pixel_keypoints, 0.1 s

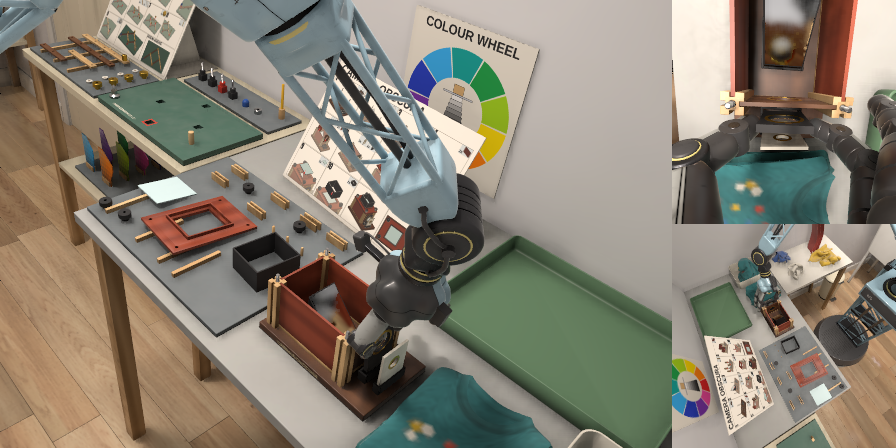R 71 165 908, -21 62 76, 72 -43 55, 49, tips 0 -37 175, 30 95 176, 0 35 177, -30 94 177. Camera 768, 10 -80 -59

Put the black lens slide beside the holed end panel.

R568599502532677506557649497t500528490i500500500m500456482r500500500
